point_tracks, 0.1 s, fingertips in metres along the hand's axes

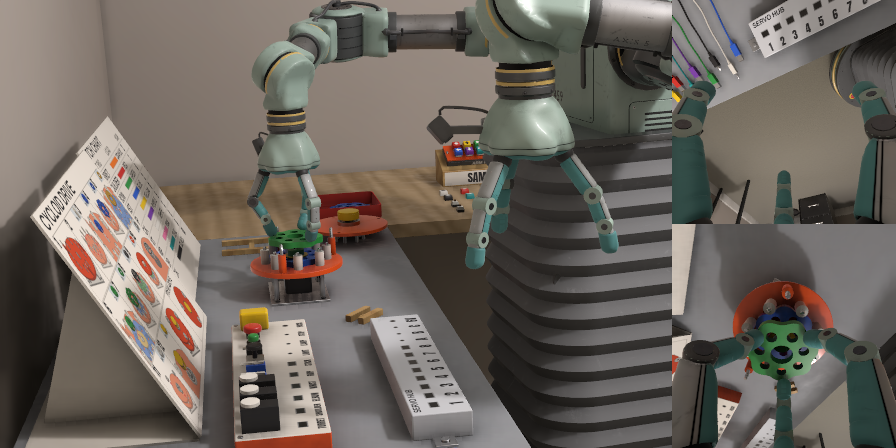R -69 3 1662, 5 97 24, 100 -6 4, 61, tips 0 -32 147, 27 15 147, -45 26 147. L 199 15 1112, 6 97 24, -21 -22 95, 142, tips 0 82 147, 71 -41 147, -71 -41 147. Base. Camera 494, -6 -97 -23
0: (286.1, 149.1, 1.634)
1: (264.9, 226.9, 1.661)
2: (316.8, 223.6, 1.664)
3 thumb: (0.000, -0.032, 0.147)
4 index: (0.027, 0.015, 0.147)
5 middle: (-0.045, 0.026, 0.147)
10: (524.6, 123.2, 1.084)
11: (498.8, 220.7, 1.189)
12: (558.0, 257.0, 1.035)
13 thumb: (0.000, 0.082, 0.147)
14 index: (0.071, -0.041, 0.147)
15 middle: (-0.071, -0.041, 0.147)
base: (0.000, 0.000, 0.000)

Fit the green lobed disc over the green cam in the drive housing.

0: (286.0, 150.2, 1.635)
1: (269.5, 227.6, 1.662)
2: (312.1, 224.9, 1.664)
3 thumb: (0.000, -0.025, 0.145)
4 index: (0.017, 0.010, 0.143)
5 middle: (-0.035, 0.021, 0.146)
10: (524.3, 123.1, 1.084)
11: (498.7, 220.7, 1.189)
12: (557.9, 256.9, 1.035)
